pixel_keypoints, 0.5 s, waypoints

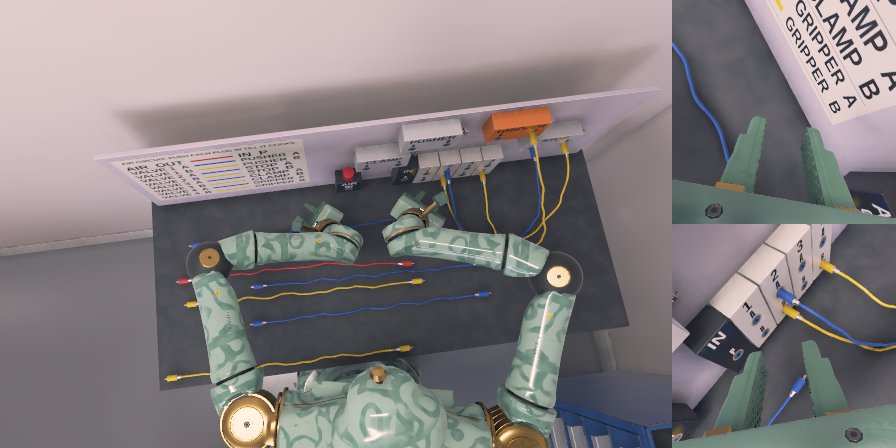R 222 -55 1128, 39 -40 83, 82 55 -13, 30. L -80 -27 1212, -46 -36 81, 53 -84 -7, 30. Base. Camera 1305, 0 -23 -97

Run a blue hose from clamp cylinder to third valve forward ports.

R579494500581456500599473500 L490508500473471500463495500 B492524516
